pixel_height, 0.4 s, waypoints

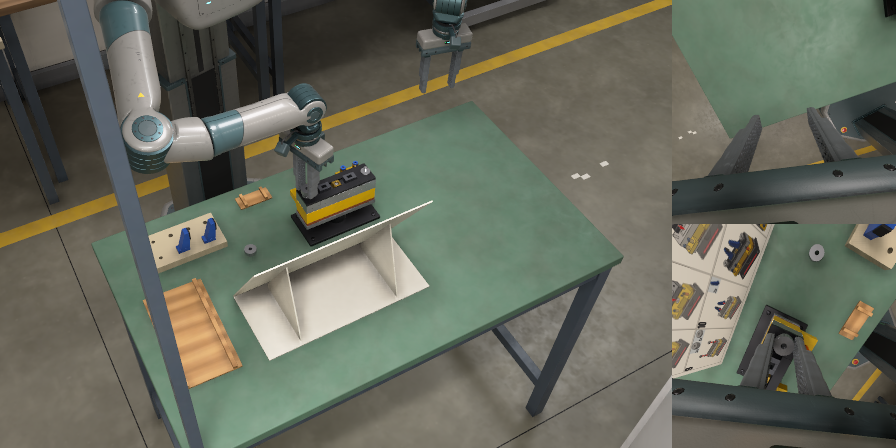R -43 1353 1240, 0 100 0, -72 0 69, 29. L 289 1319 1582, 0 100 0, -96 0 -29, 68. Base. Camera 1506, 1 77 64, 100 -2 0

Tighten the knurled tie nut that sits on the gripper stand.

R305187153500471500515 L436083188500501500500 B500500500
